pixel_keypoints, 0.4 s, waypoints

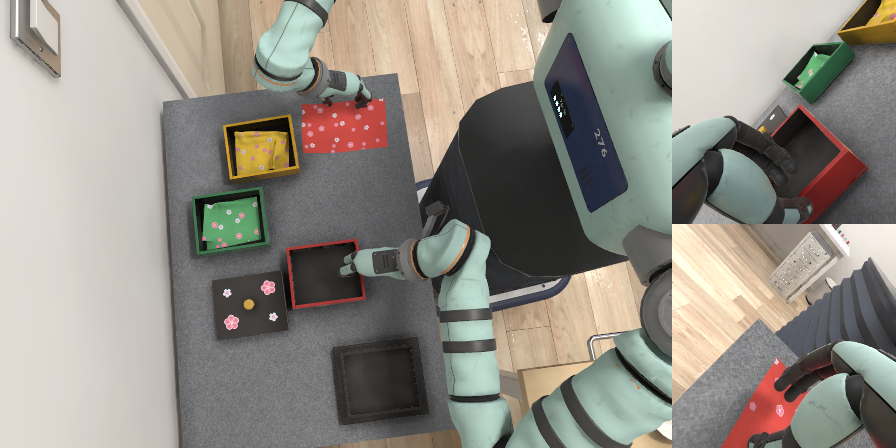R 14 -229 956, 2 22 98, 100 -7 -1, 41, tips 13 12 105, 18 66 106, 3 66 106. L 43 72 872, -19 23 96, 98 -6 21, 21, tips 13 -23 104, 18 -57 105, 4 -57 105. Base. Camera 918, -2 -21 -98

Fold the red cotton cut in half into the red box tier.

R506266500491317500522314500t500499500i500501500m500500500 L544534476539551480511555479t500501500i500500500m500500500 B500500500
